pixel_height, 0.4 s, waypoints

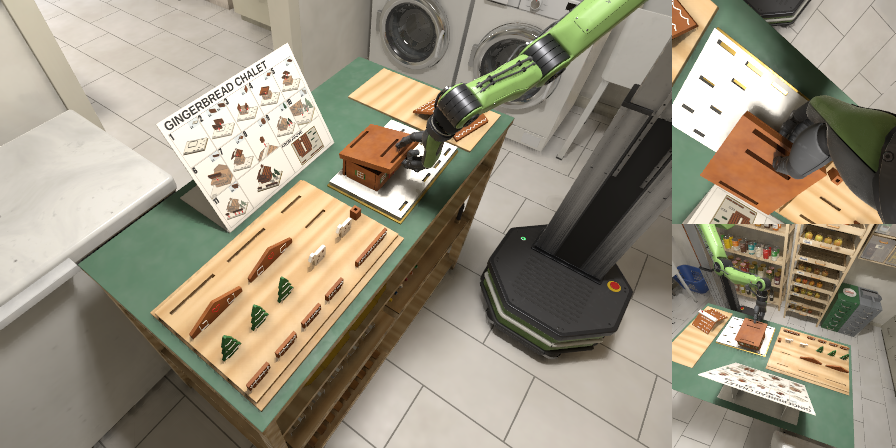R 158 709 797, -71 50 49, 42 87 -26, 23, tips 16 36 124, 24 74 125, 6 74 126, -10 42 60. Base. Camera 836, -1 78 62, 100 1 0

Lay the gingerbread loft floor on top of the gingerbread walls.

R402156104499501499510t499491500i499500501m500499499r500498506 B500500500
